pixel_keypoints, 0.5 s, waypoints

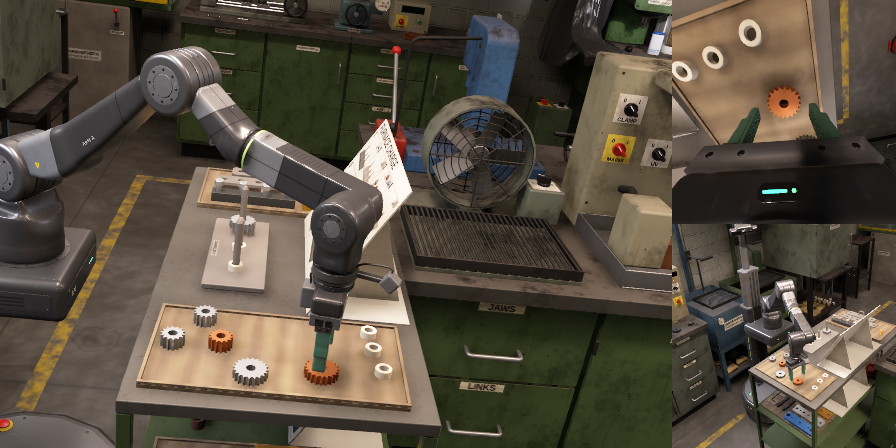R -20 198 1218, -13 90 41, -14 39 -91, 70. Base. Camera 737, 13 -90 -41

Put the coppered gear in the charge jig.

R494613511490686510481733511 B500500500
